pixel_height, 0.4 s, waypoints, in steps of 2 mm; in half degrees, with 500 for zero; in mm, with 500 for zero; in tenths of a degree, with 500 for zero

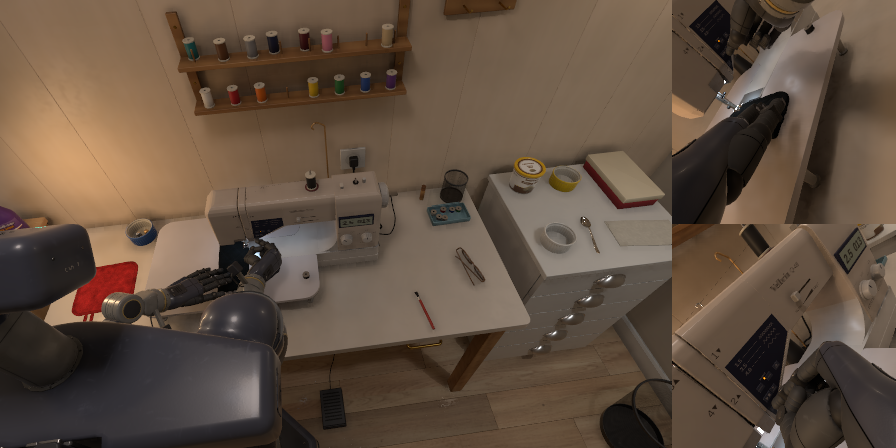R -254 838 634, -47 24 85, 88 1 48, 0, tips 21 44 80, 17 48 124, 6 43 74, -10 40 66, -22 38 60. L -410 941 497, 7 99 15, -68 16 -71, 28, tips 56 -104 74, 27 -143 97, 4 -150 106, -18 -145 98, -40 -123 85. Base. Camera 1749, -3 77 64, 100 4 0

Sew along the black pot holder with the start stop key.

R257242456t500500500i500500500m500500500r500500500l500500500 L203305402t500500500i500500500m500497495r500500500l500500500 B500500500
